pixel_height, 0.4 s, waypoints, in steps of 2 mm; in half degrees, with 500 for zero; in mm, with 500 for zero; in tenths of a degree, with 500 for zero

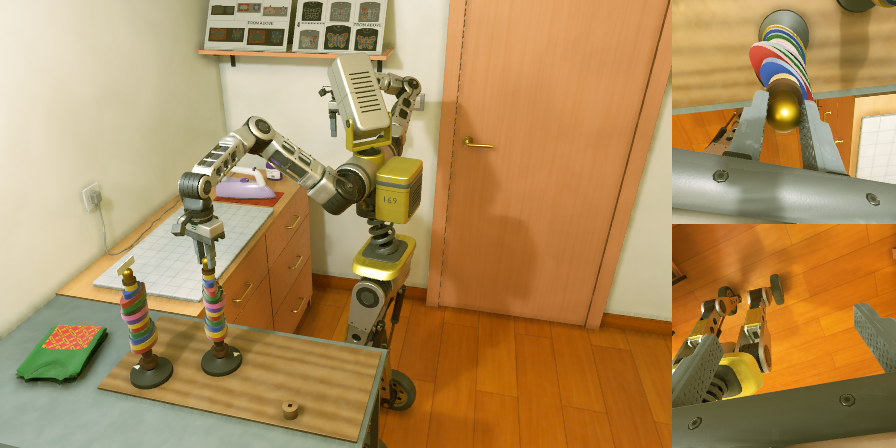R 6 638 1975, 0 100 0, 41 0 91, 110. L -341 706 1134, -1 100 0, -82 0 57, 27. Base. Camera 1894, -1 47 88, 100 2 0

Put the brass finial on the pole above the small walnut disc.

R339128628 L205261593500605499496 B500500500
